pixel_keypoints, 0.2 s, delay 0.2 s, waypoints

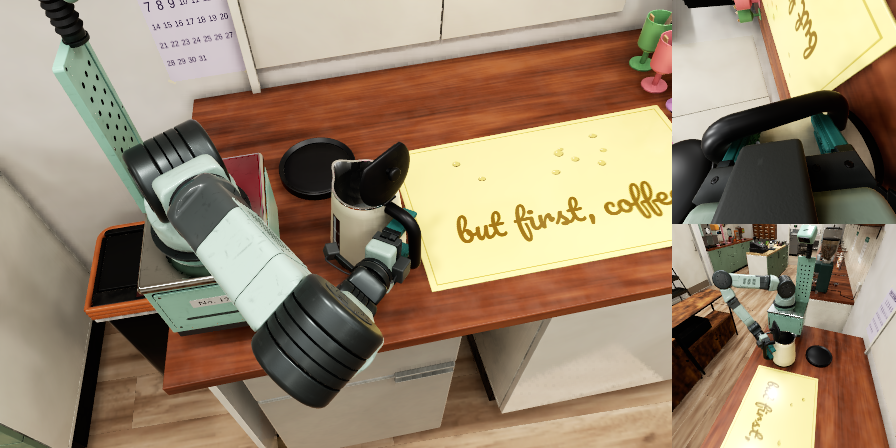R 131 16 990, 51 -55 67, 1 78 63, 72. Camera 1819, -9 -59 -80

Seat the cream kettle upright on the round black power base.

R539563490571472487566539497
